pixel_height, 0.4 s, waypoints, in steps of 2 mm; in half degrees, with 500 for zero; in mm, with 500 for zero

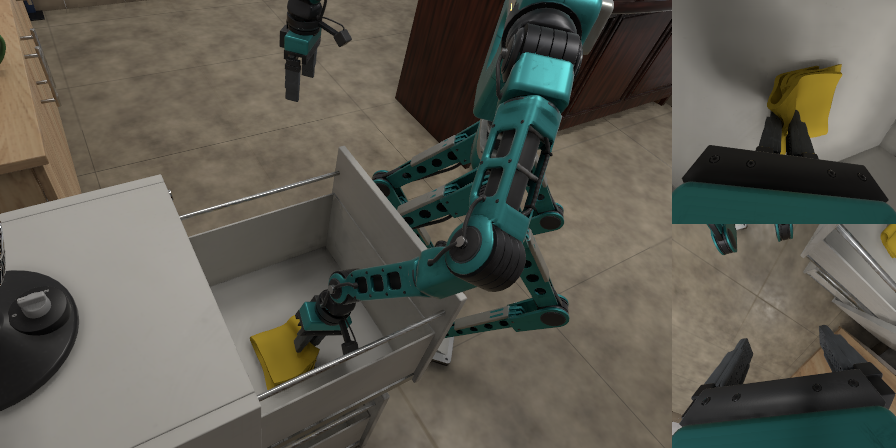R -13 576 921, 0 100 0, -28 0 -96, 94. L 36 916 475, -33 94 -9, -90 -34 -26, 13. Camera 1326, 8 74 66, 99 -11 0

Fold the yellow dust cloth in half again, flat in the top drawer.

L303343205500500500498
